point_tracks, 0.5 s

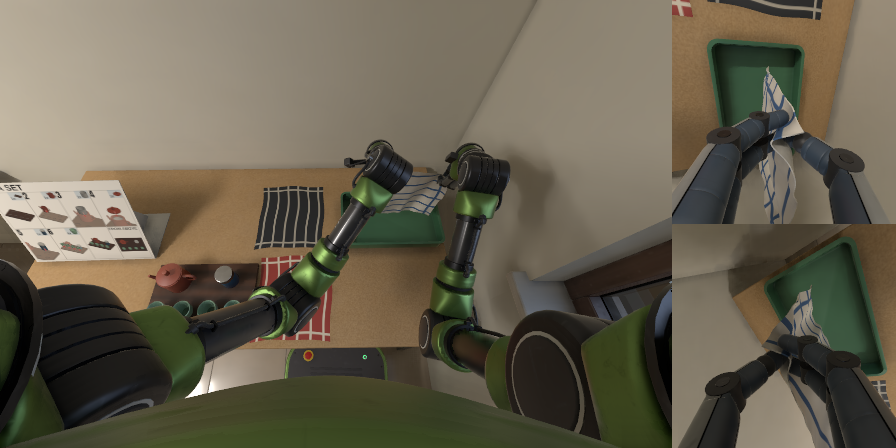R 314 -134 750, -1 12 99, -35 93 -11, 0, tips 0 -3 146, 12 3 147, -12 4 147. L 106 -132 750, 1 19 98, 3 -98 19, 0, tips 0 3 145, 12 -4 147, -12 -4 147. Base. Camera 1655, 0 -48 -88
0: (465.8, 161.4, 0.631)
1: (445.9, 173.1, 0.751)
2: (443.7, 179.4, 0.749)
3: (0.000, -0.003, 0.146)
4: (0.012, 0.003, 0.147)
5: (-0.012, 0.004, 0.147)
10: (378.5, 158.6, 0.632)
11: (372.2, 173.4, 0.752)
12: (372.2, 180.0, 0.748)
13: (0.000, 0.003, 0.145)
14: (0.012, -0.004, 0.147)
15: (-0.012, -0.004, 0.147)
base: (0.000, 0.000, 0.000)

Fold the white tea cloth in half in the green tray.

0: (465.7, 161.3, 0.631)
1: (445.8, 173.1, 0.752)
2: (443.7, 179.5, 0.749)
3: (0.000, 0.028, 0.124)
4: (0.012, -0.021, 0.132)
5: (-0.012, -0.020, 0.133)
10: (378.6, 158.6, 0.632)
11: (372.1, 173.4, 0.752)
12: (372.1, 180.0, 0.748)
13: (0.000, -0.026, 0.125)
14: (0.012, 0.021, 0.132)
15: (-0.012, 0.020, 0.132)
